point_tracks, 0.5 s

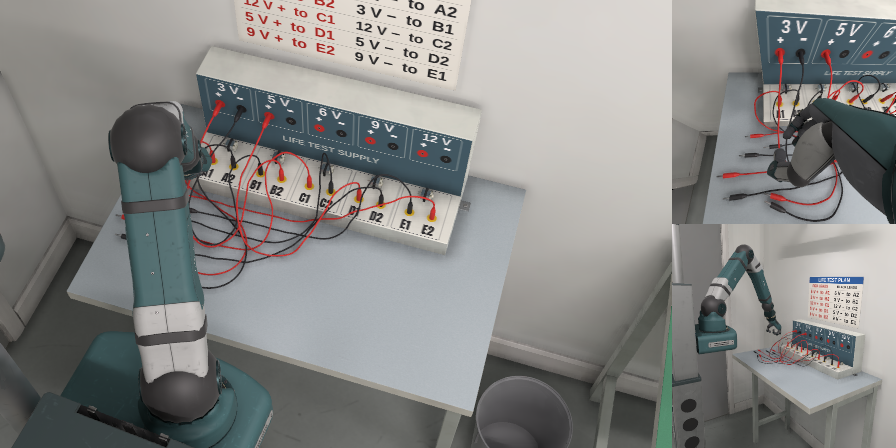R -319 -92 1700, -56 40 72, 66 -31 69, 10, tips 17 29 106, 18 65 107, 6 43 74. Base. Camera 1517, 0 -55 -83
0: (201.3, 148.8, 1.613)
1: (168.1, 179.0, 1.690)
2: (180.1, 174.8, 1.710)
3: (0.017, 0.029, 0.106)
4: (0.018, 0.065, 0.107)
5: (0.006, 0.043, 0.074)
base: (0.000, 0.000, 0.000)

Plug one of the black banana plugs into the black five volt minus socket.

0: (172.2, 161.1, 1.615)
1: (147.1, 198.0, 1.692)
2: (156.2, 189.5, 1.713)
5: (0.006, 0.044, 0.074)
